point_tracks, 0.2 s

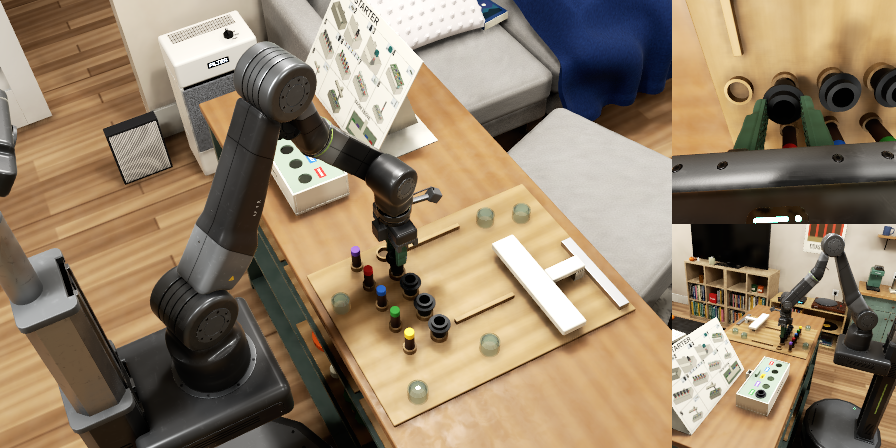R 127 62 1734, 8 66 75, 42 66 -62, 32. Base. Camera 1432, -8 -66 -75
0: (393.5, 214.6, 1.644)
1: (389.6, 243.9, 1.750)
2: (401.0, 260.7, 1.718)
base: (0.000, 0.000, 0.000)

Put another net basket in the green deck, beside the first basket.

0: (385.9, 198.2, 1.634)
1: (383.5, 230.2, 1.737)
2: (392.7, 243.6, 1.711)
